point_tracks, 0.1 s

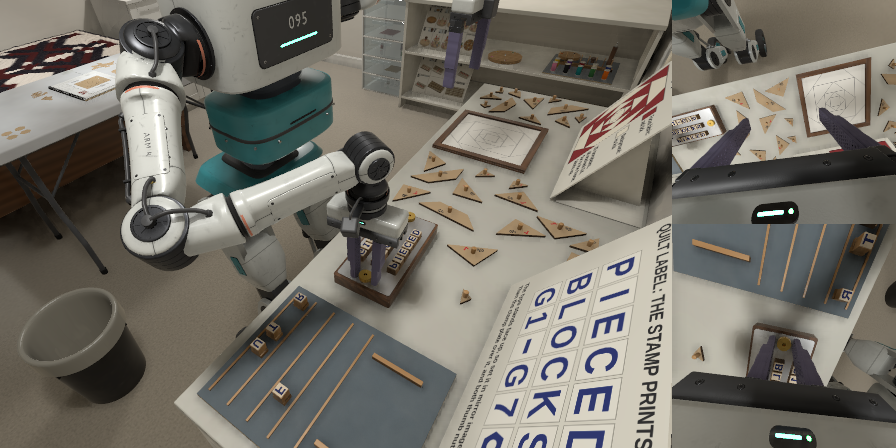R 57 95 725, 4 74 67, -88 -30 38, 32. L 299 -359 896, 4 74 67, 63 -54 56, 128. Base. Camera 1387, -4 -74 -67
0: (365.6, 226.5, 0.645)
1: (377.2, 277.2, 0.715)
2: (352.6, 267.8, 0.735)
10: (471.8, 15.1, 0.815)
11: (474.9, 61.8, 0.937)
12: (446.9, 81.7, 0.855)
base: (0.000, 0.000, 0.000)

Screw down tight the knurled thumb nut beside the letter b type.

0: (365.7, 226.0, 0.644)
1: (378.4, 272.1, 0.723)
2: (351.2, 271.8, 0.726)
